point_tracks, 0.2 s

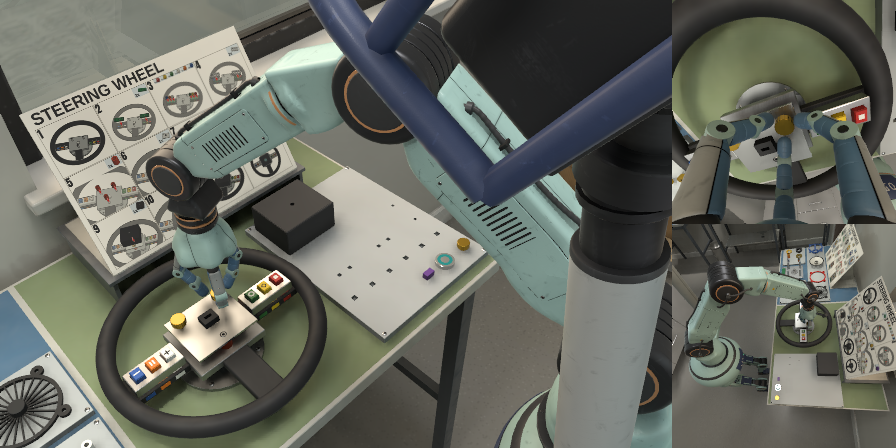R -192 106 983, 4 73 68, 99 5 -12, 28, tips 0 -22 146, 19 11 146, -18 11 147. Base. Camera 823, -5 -73 -68
0: (201.3, 234.9, 0.902)
1: (201.3, 287.9, 0.986)
2: (230.0, 289.8, 0.980)
3: (0.000, -0.022, 0.146)
4: (0.019, 0.011, 0.146)
5: (-0.018, 0.011, 0.147)
base: (0.000, 0.000, 0.000)

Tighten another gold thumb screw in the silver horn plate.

0: (201.4, 235.2, 0.902)
1: (201.4, 288.1, 0.986)
2: (230.1, 290.0, 0.980)
5: (-0.019, 0.011, 0.147)
